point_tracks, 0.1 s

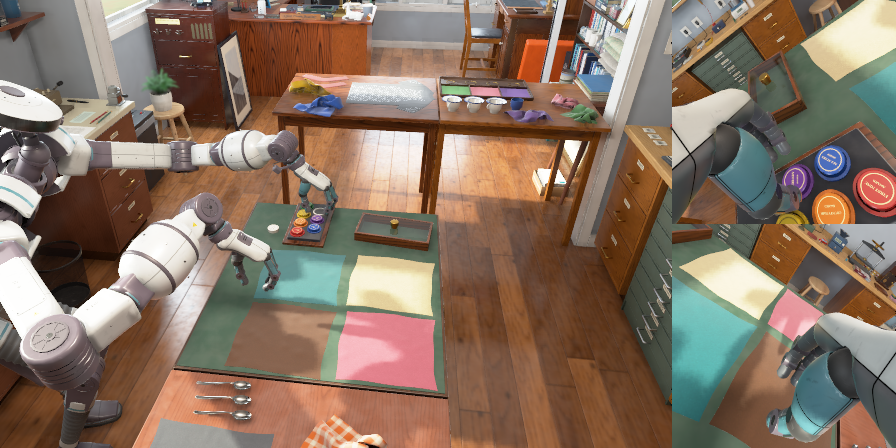R -218 153 1434, 0 84 55, 99 8 -13, 43, tips 21 26 154, 30 90 155, 6 90 154. L -66 -54 1855, 0 84 55, -99 -8 13, 43, tips 21 -26 153, 30 -90 155, 6 -90 155. Base. Camera 1849, 0 -84 -55
0: (251.1, 243.3, 1.368)
1: (243.8, 278.1, 1.438)
2: (266.3, 280.3, 1.430)
3: (0.021, 0.026, 0.154)
4: (0.030, 0.090, 0.155)
5: (0.006, 0.090, 0.154)
10: (315.5, 177.6, 1.790)
11: (307.4, 207.0, 1.859)
12: (325.0, 208.4, 1.851)
13: (0.021, -0.026, 0.153)
14: (0.030, -0.090, 0.155)
15: (0.006, -0.090, 0.155)
base: (0.000, 0.000, 0.000)

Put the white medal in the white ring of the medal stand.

0: (251.1, 243.3, 1.368)
1: (243.8, 278.1, 1.438)
2: (266.4, 280.3, 1.430)
4: (0.030, 0.090, 0.154)
10: (315.2, 177.6, 1.789)
11: (306.9, 207.0, 1.859)
12: (325.0, 208.5, 1.851)
13: (0.021, -0.024, 0.153)
14: (0.030, -0.092, 0.155)
